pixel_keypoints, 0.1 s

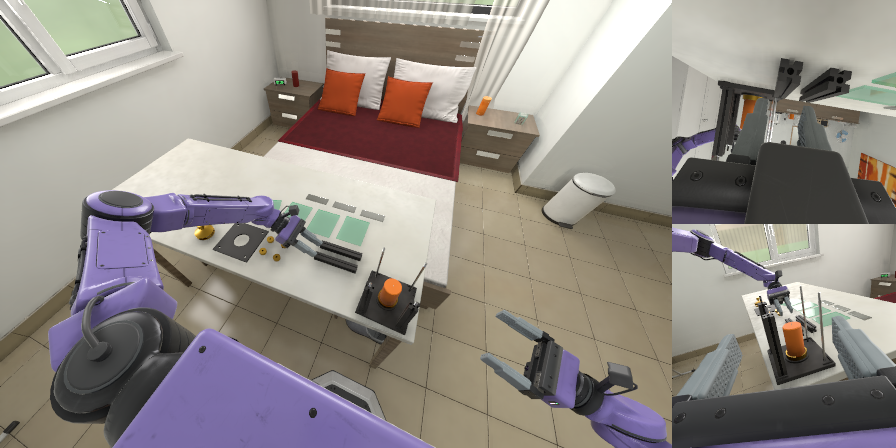R 330 230 464, -77 -51 37, 63 -60 49, 94. L -70 79 756, 78 58 23, 37 -72 58, 35. Base. Camera 694, 0 -63 -78

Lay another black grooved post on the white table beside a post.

R727735500 L449490434484515442475536445 B500500500
